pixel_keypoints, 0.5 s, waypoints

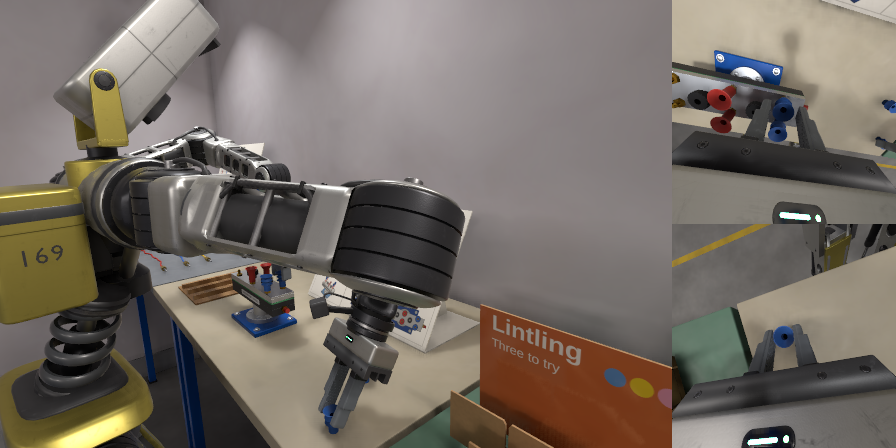R -4 272 552, -39 92 -8, -51 -14 85, 26. L -122 107 850, 6 98 20, 59 12 -80, 36. Base. Camera 405, -5 -98 -20

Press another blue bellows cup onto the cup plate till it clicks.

R526642500498763520491751481 L438478498449561499437554499 B500500500
